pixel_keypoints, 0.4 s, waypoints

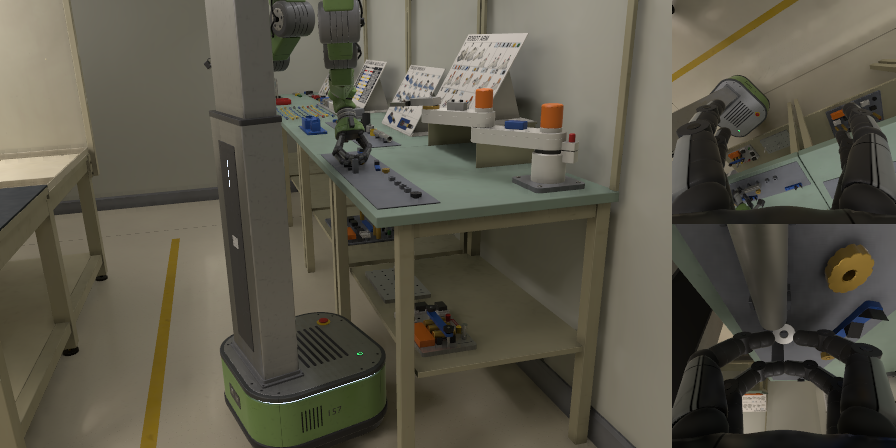R 61 -193 1865, 16 94 -29, 97 -11 20, 17, tips 18 -16 131, 18 17 131, -18 6 130, -18 -6 130. L -373 -447 2124, 5 95 30, 27 -30 91, 126, tips 18 74 147, 18 -74 147, -18 -74 147, -18 74 147. Base. Camera 1196, -4 -95 -30

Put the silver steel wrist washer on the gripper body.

R514344476515402496522401495t500507497i500489495m500492496r500508496 L392261499404309500387316500 B500500500
